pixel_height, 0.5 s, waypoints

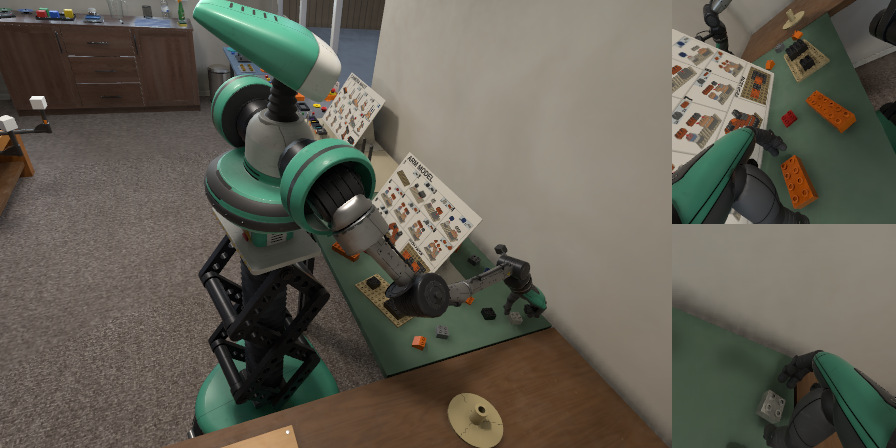R 642 843 756, 0 100 0, 100 -1 6, 54, tips 15 13 124, 24 81 125, 6 82 125, -10 40 66, -22 39 59. L 148 841 1127, -1 100 1, -72 -1 70, 84, tips 15 3 124, 23 -96 125, 7 -97 125, -10 -40 66, -21 -39 59. Base. Camera 884, 7 60 79, 99 -11 0

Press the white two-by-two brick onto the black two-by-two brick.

R515316016499500500501t500499500i500500500m500500500r500500501l500500500 L350220043500500500501t500499500i500500500m500500500r500500500l500500500
